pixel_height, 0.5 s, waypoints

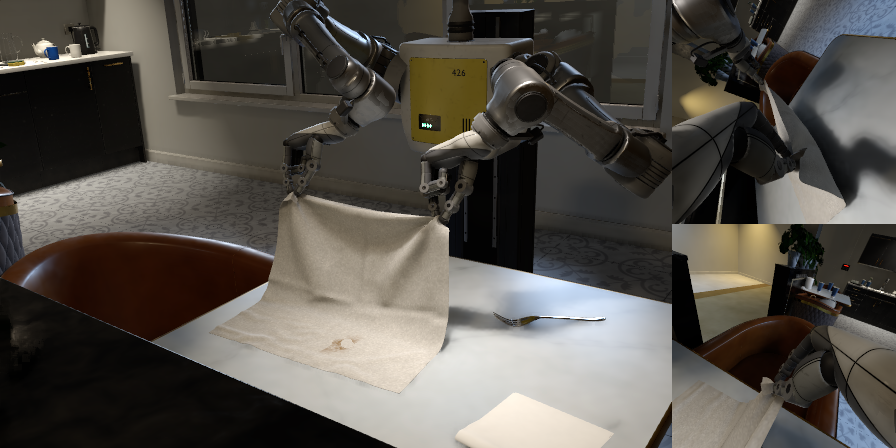R -104 377 1305, -28 92 -28, -87 -12 48, 0, tips 17 43 134, 20 56 134, 7 48 68, -11 46 60. L 151 378 1104, -27 92 -29, 77 3 -64, 0, tips 17 -42 134, 18 -56 134, 7 -49 68, -11 -47 60. Camera 588, -2 33 94, 100 6 0

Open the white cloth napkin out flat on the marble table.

R345225085516548466500t502522491i501482491m500499500r500500500 L481252085519546466500t502479491i503518491m500500500r500500500
